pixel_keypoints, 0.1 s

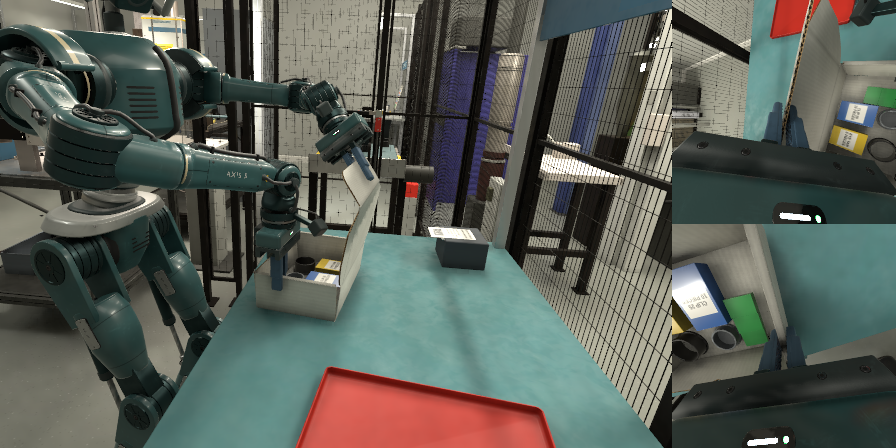R -112 113 788, -5 94 34, -25 32 -91, 9. L 59 -96 820, 44 85 -27, -77 52 37, 7. Base. Camera 442, 5 -94 -34

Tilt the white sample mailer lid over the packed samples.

R443499500444581496440589503 L496370511522440505533423502 B500500500
